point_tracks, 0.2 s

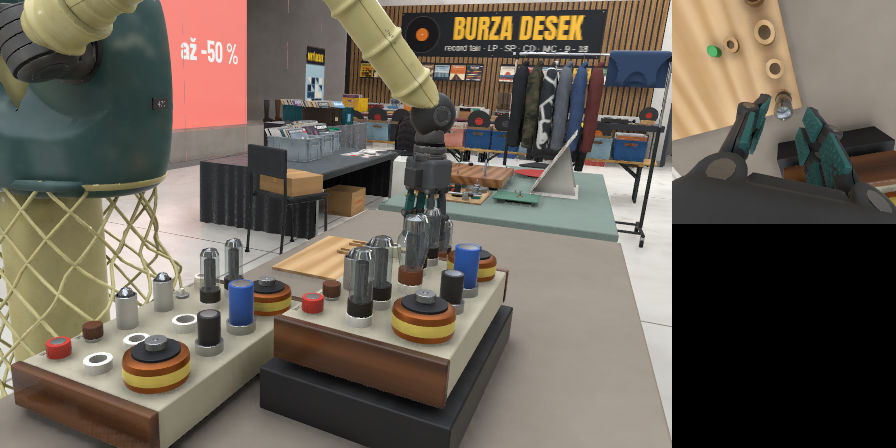R 178 12 1081, -4 97 25, 55 23 -80, 45. Base. Camera 409, 4 -97 -25
0: (427.3, 170.7, 1.052)
1: (411.8, 225.5, 1.107)
2: (433.6, 232.9, 1.055)
base: (0.000, 0.000, 0.000)

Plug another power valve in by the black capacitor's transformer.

0: (426.4, 175.9, 1.054)
1: (411.0, 230.2, 1.109)
2: (432.7, 237.9, 1.058)
